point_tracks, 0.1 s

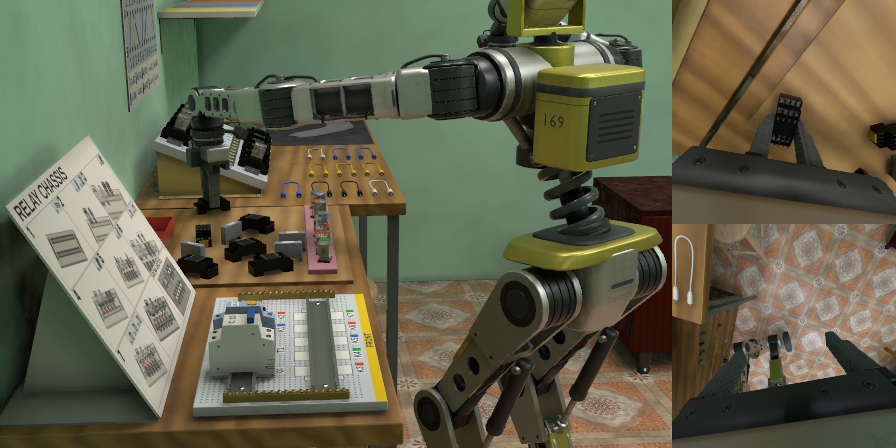R 377 -279 2058, 1 96 28, 82 -17 55, 110. L -264 -51 1894, 1 96 28, 49 24 -84, 28. Base. Camera 515, -1 -96 -28
0: (501.1, 48.4, 2.025)
1: (478.3, 104.0, 2.022)
2: (518.8, 98.8, 2.094)
10: (207.3, 142.9, 1.860)
11: (214.5, 201.3, 1.874)
12: (206.0, 196.3, 1.914)
base: (0.000, 0.000, 0.000)

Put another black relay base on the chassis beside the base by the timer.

0: (501.2, 48.3, 2.025)
1: (478.3, 104.0, 2.022)
2: (518.9, 98.7, 2.094)
10: (207.6, 132.0, 1.853)
11: (212.2, 189.4, 1.877)
12: (208.3, 187.4, 1.895)
